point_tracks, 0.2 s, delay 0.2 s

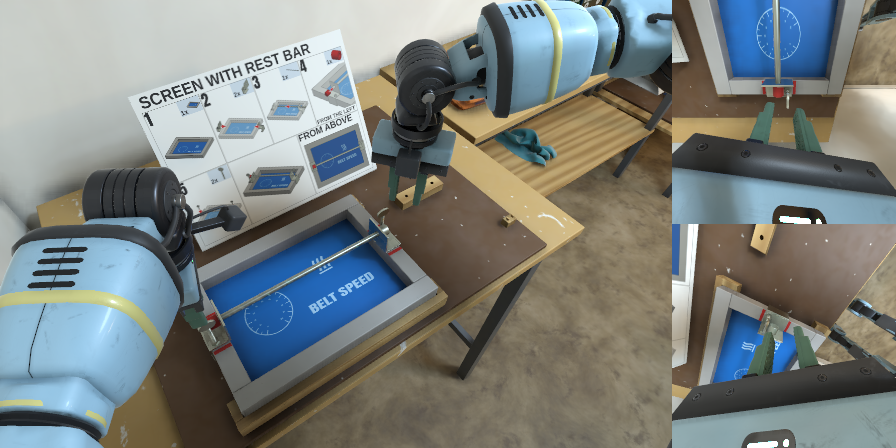R 113 -49 683, 2 64 77, 95 22 -21, 28. L -190 113 568, 2 64 77, 34 72 -61, 28. Base. Camera 1532, -2 -64 -77
0: (413.9, 133.6, 0.591)
1: (390.1, 190.0, 0.688)
2: (419.1, 196.1, 0.678)
10: (165.2, 255.1, 0.476)
11: (197.1, 322.0, 0.554)
12: (192.2, 292.0, 0.583)
base: (0.000, 0.000, 0.000)

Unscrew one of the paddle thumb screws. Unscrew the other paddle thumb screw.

0: (401.4, 137.8, 0.602)
1: (381.5, 189.8, 0.703)
2: (406.5, 201.7, 0.685)
10: (168.0, 259.9, 0.479)
11: (201.2, 325.2, 0.557)
12: (192.5, 296.4, 0.585)
